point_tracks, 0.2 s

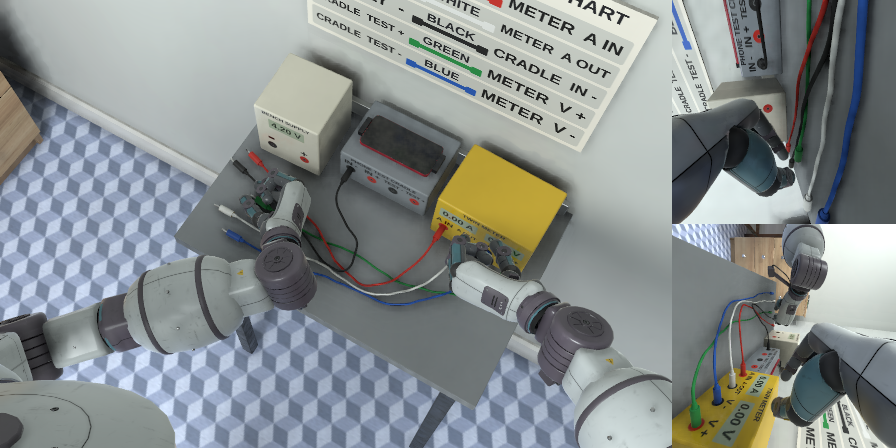R 230 34 1234, 12 -57 81, -98 -18 2, 16, tips 21 33 153, 23 83 155, 8 55 93. L -147 -55 1407, -67 -29 68, -61 74 -29, 5, tips 21 -40 153, 23 -77 155, 8 -54 93. Base. Camera 1290, 0 -42 -91
0: (482.0, 293.2, 1.137)
1: (490.3, 246.6, 1.234)
2: (468.1, 242.6, 1.235)
3: (0.021, 0.033, 0.153)
4: (0.023, 0.083, 0.155)
5: (0.008, 0.055, 0.093)
10: (296.3, 211.0, 1.325)
11: (249.7, 197.8, 1.404)
12: (258.5, 187.7, 1.411)
13: (0.021, -0.040, 0.153)
14: (0.023, -0.077, 0.155)
15: (0.008, -0.054, 0.093)
base: (0.000, 0.000, 0.000)

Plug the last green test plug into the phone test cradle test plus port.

0: (482.0, 293.2, 1.137)
1: (490.5, 246.6, 1.234)
2: (468.1, 242.6, 1.234)
3: (0.022, 0.033, 0.153)
4: (0.022, 0.083, 0.155)
5: (0.009, 0.054, 0.093)
10: (294.2, 210.8, 1.329)
11: (247.7, 197.2, 1.407)
12: (256.7, 186.9, 1.414)
13: (0.021, -0.040, 0.154)
